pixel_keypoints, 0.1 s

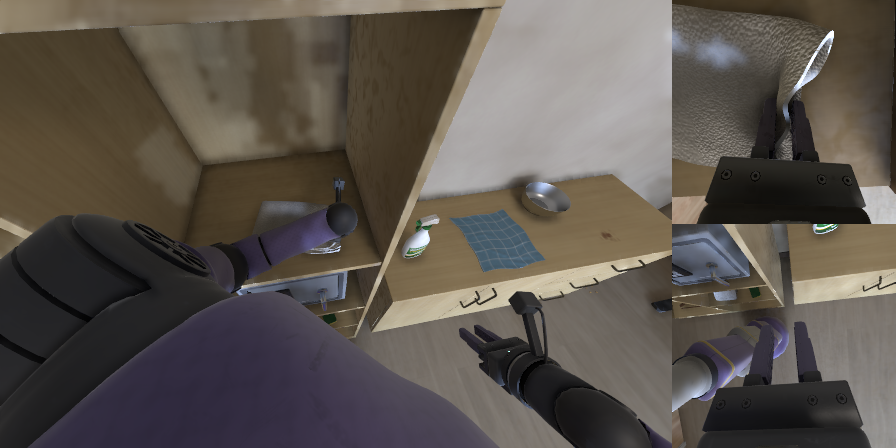R 250 200 407, -11 -5 99, 98 -14 10, 20. L -7 10 607, -9 11 99, 98 17 7, 14. Head 35 55. Camera 1748, 0 -57 -82

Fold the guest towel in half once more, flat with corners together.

R702736500 L500494490501504491491501492
